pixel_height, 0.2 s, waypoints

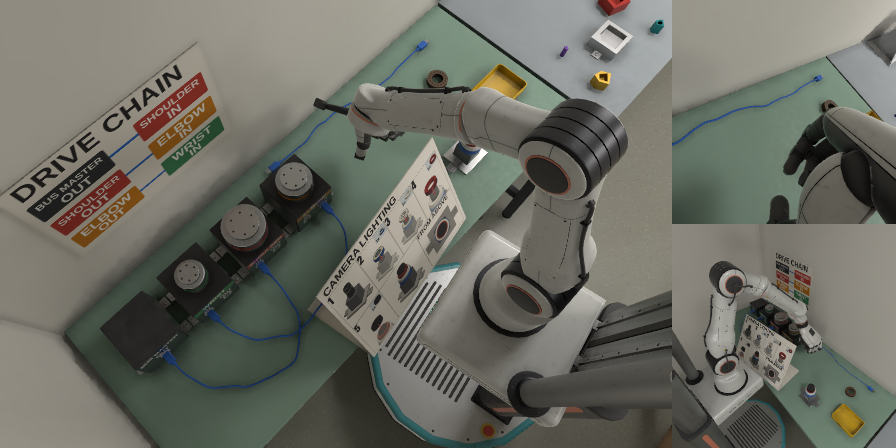R 65 1126 612, -11 97 -19, 37 22 90, 16, tips 24 40 155, 25 93 156, 9 62 105, -14 57 94, -30 56 85. Base. Camera 1245, -1 94 34, 100 1 0

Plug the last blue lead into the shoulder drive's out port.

R376126113499479502499t500500500i500500500m500500500r500500499l500500500 B500500500
